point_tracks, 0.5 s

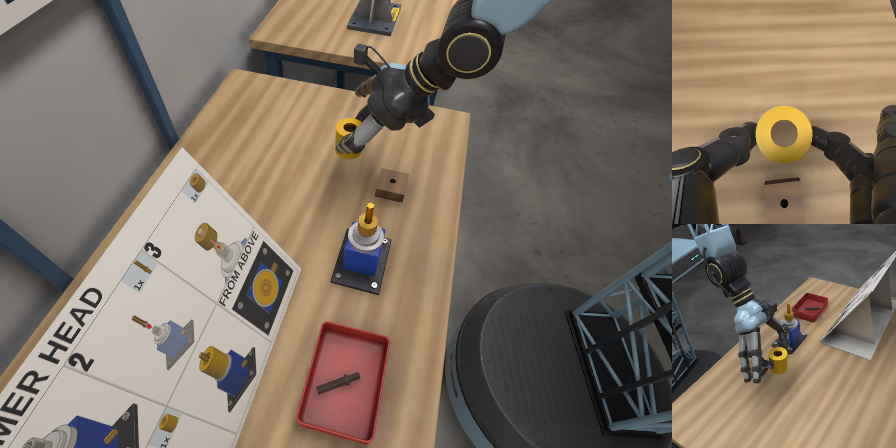R 32 -175 719, -54 27 79, 40 -75 53, 45, tips 0 -36 175, 30 106 172, 0 33 177, -30 100 174. Camera 618, 2 -57 -82
0: (393.4, 98.2, 0.624)
1: (345.0, 142.5, 0.702)
2: (357.9, 121.5, 0.737)
3: (0.000, -0.036, 0.175)
4: (0.030, 0.106, 0.172)
5: (0.000, 0.033, 0.177)
6: (-0.030, 0.100, 0.174)

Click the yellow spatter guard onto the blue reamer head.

0: (413.9, 59.9, 0.509)
1: (355.6, 117.7, 0.588)
2: (364.6, 98.7, 0.615)
3: (0.000, -0.005, 0.164)
4: (0.030, 0.109, 0.170)
5: (0.000, -0.012, 0.157)
6: (-0.030, 0.098, 0.175)
